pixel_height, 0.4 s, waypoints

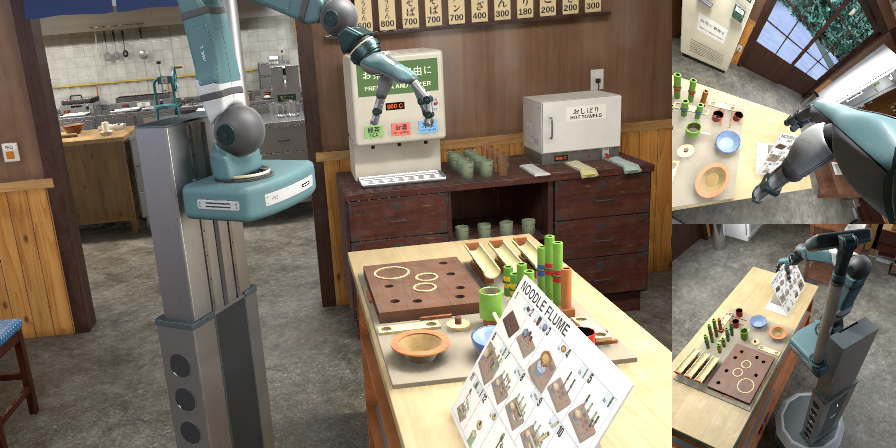R 116 196 1447, 0 100 1, 89 0 -46, 96, tips 15 -12 123, 21 106 124, 4 106 125. Base. Camera 736, -2 27 96, 100 8 0

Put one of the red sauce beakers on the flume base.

R400118540500500500500 B500500558
